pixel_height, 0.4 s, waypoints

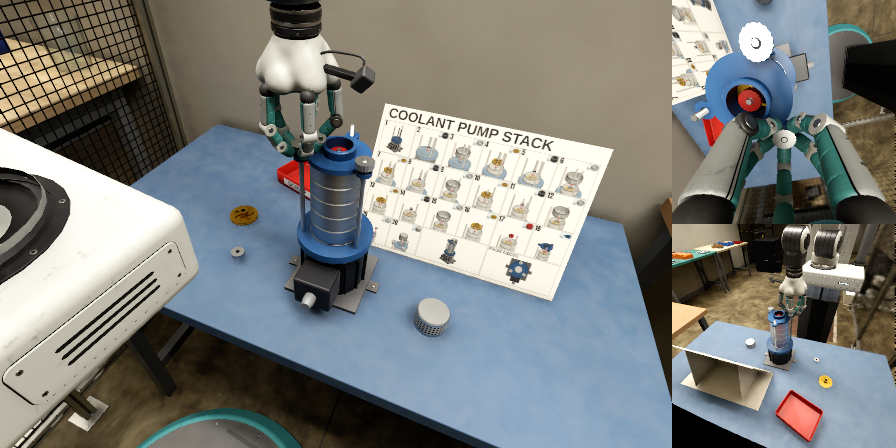R -42 275 470, 0 100 0, -100 0 -1, 21, tips 0 -18 147, 18 -5 147, 11 15 147, -11 15 147, -17 -5 147. Base. Camera 584, 2 68 73, 100 -3 0

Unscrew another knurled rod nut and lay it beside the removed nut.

R300142310500424500485t500504498i494502497m497493497r504494496l507503496 B500500500
